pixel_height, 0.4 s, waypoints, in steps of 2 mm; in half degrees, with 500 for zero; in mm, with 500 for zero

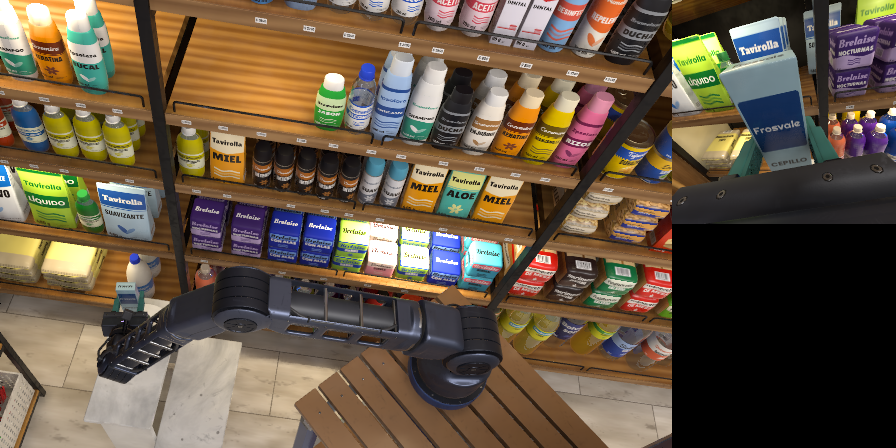R -358 1629 792, -7 25 97, 100 -1 7, 48. Camera 2377, 11 83 55, 99 -13 0

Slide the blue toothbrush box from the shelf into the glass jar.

R132303351500498501489
